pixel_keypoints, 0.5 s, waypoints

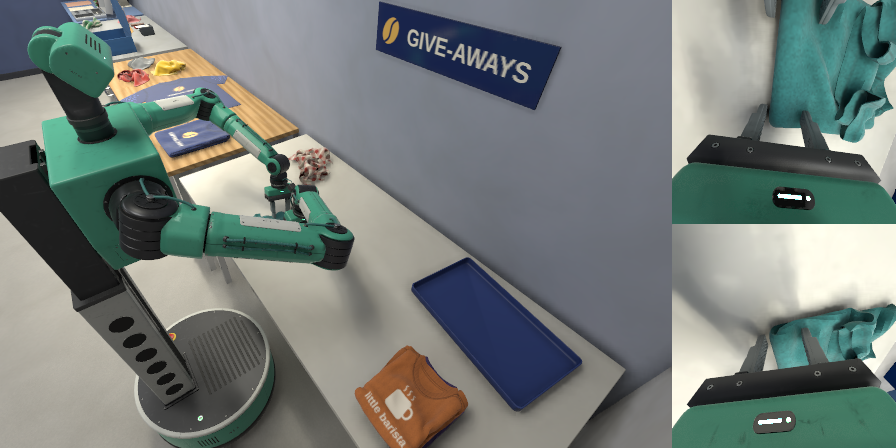R -158 33 1320, -26 63 73, -81 26 -52, 50. L -227 -42 1399, -2 89 45, -86 22 -47, 50. Base. Camera 950, 0 -73 -69

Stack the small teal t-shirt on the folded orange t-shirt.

R464481500465508496453514504 L443443500438485504449482497 B500500500
